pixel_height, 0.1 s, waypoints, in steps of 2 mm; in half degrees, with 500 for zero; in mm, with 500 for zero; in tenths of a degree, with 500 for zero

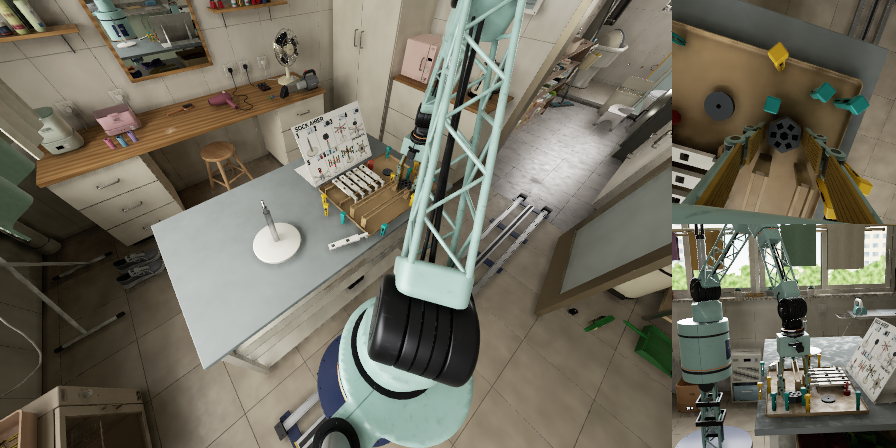R 357 765 862, 0 100 0, 74 0 -68, 72. Base. Camera 1643, 0 79 61, 100 0 0

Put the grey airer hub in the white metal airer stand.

R406181439501499500460
